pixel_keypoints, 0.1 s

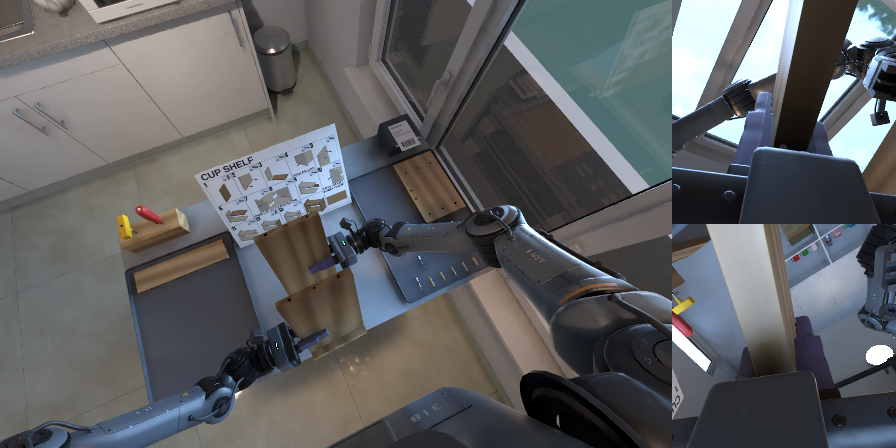R -68 117 822, -89 44 -11, 41 68 -61, 20. L -37 254 706, 90 -41 14, -41 -68 61, 20. Base. Camera 965, 0 -33 -94

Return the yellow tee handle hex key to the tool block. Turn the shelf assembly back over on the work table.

R513534505475557499478565517 L443690541485651529488663551 B500500500
